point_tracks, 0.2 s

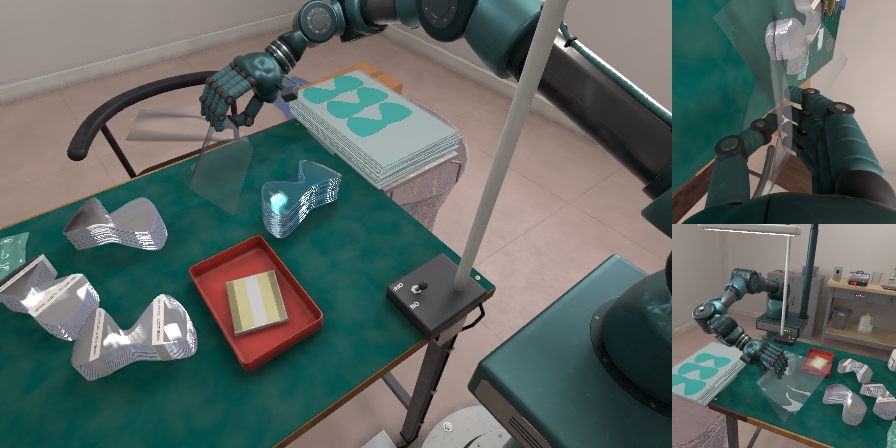R -217 -195 776, -71 70 -1, -39 -41 -82, 1, tips 0 -14 144, 35 8 146, 12 6 147, -12 5 147, -35 5 146. Camera 559, -1 -70 -72
0: (263.8, 71.9, 0.777)
1: (220.8, 120.7, 0.785)
2: (213.7, 113.7, 0.767)
3: (0.000, -0.014, 0.144)
4: (0.035, 0.008, 0.146)
5: (0.012, 0.006, 0.147)
6: (-0.012, 0.005, 0.147)
7: (-0.035, 0.005, 0.146)

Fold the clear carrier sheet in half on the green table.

0: (278.8, 76.5, 0.804)
1: (237.7, 124.3, 0.813)
2: (231.4, 118.1, 0.797)
3: (0.000, -0.013, 0.144)
4: (0.035, 0.008, 0.147)
6: (-0.012, 0.005, 0.146)
